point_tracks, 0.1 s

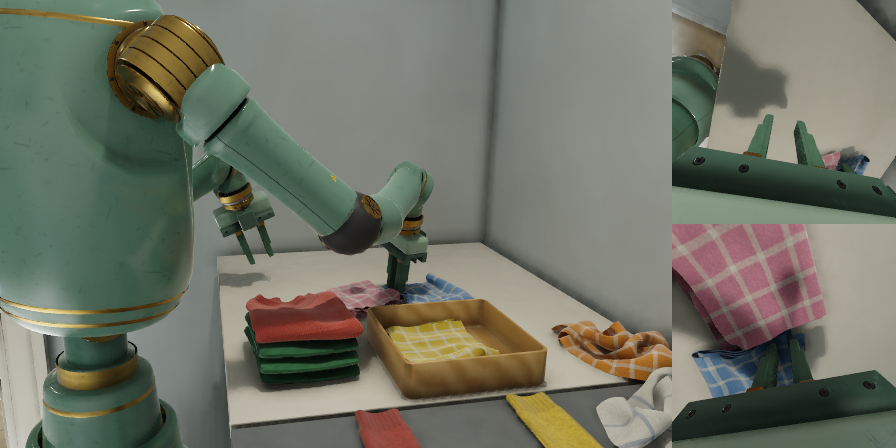R 119 120 1206, -8 92 39, -44 -38 81, 18. L -158 62 1263, 29 86 41, 90 -39 20, 30. Base. Camera 1222, 1 -97 -24
0: (402.3, 228.2, 1.160)
1: (399.9, 288.1, 1.191)
2: (390.1, 279.3, 1.222)
10: (238.2, 202.1, 1.214)
11: (269.9, 248.0, 1.268)
12: (247.5, 257.8, 1.258)
base: (0.000, 0.000, 0.000)

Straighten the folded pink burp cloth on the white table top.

0: (402.8, 228.8, 1.158)
1: (399.7, 288.1, 1.191)
2: (391.2, 280.4, 1.218)
10: (238.3, 202.1, 1.214)
11: (269.9, 248.0, 1.268)
12: (247.5, 257.8, 1.258)
